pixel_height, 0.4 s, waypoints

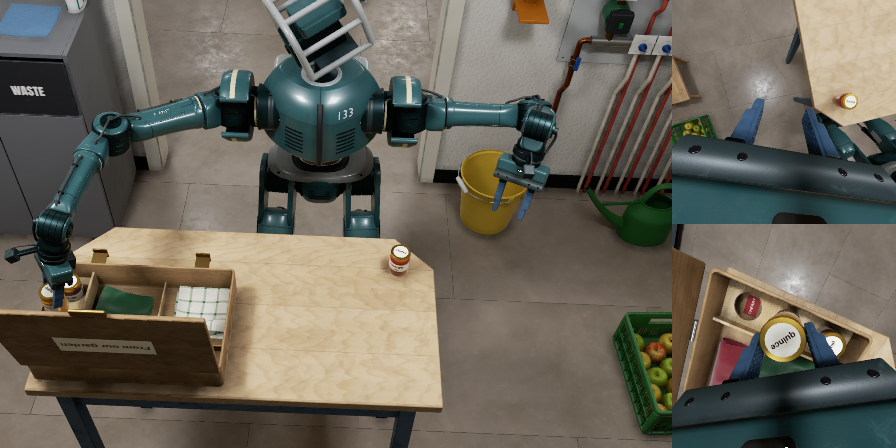R -600 1436 1025, -22 97 -14, -56 -1 83, 51. L 436 1285 1175, -17 93 -34, -90 0 45, 50. Base. Camera 1586, 2 75 66, 100 -3 0

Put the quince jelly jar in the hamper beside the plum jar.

R055300120500500500492 L508209301 B500500500
